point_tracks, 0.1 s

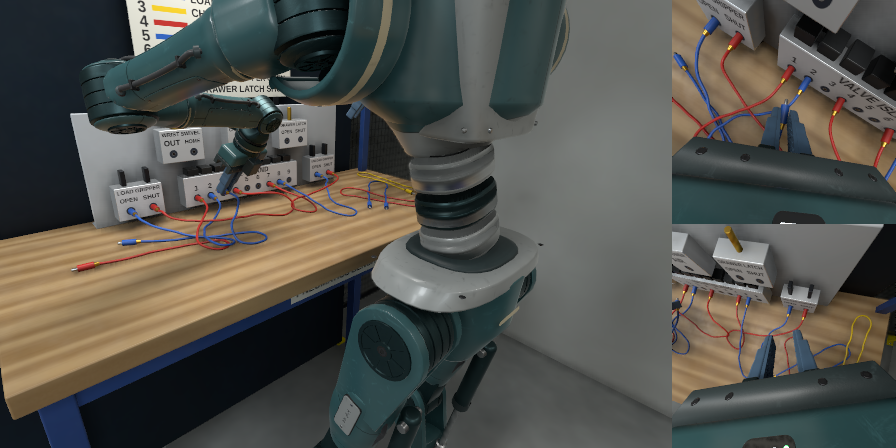R 49 -310 1057, -55 67 50, 37 -35 86, 26. L -261 -88 889, -54 66 52, 45 -29 84, 11. Base. Camera 345, 3 -93 -38
0: (378.5, 74.9, 0.997)
1: (349.8, 112.9, 1.038)
2: (355.2, 111.3, 1.077)
10: (245.4, 146.6, 0.826)
11: (228.7, 184.3, 0.902)
12: (219.4, 187.1, 0.876)
base: (0.000, 0.000, 0.000)

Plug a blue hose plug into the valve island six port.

0: (378.5, 75.0, 0.997)
1: (349.8, 112.9, 1.038)
2: (355.2, 111.4, 1.077)
10: (266.2, 144.0, 0.861)
11: (249.5, 180.3, 0.938)
12: (243.4, 181.8, 0.922)
